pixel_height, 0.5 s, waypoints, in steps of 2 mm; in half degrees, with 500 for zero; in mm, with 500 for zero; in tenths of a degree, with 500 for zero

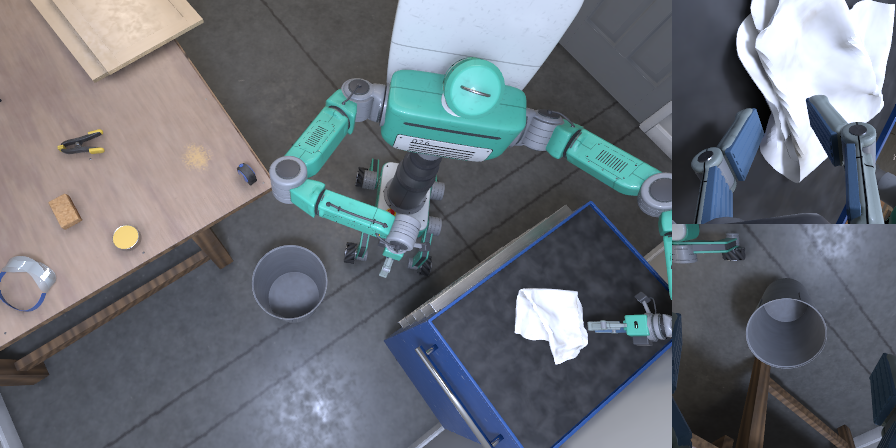R 220 1251 335, 0 100 0, -32 0 -95, 114. L 788 1207 119, -60 79 6, -79 -61 8, 34. Base. Camera 2225, 5 95 32, 100 -5 0

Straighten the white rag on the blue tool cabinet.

R388253487500500500500 L596330515496500463510 B500500500
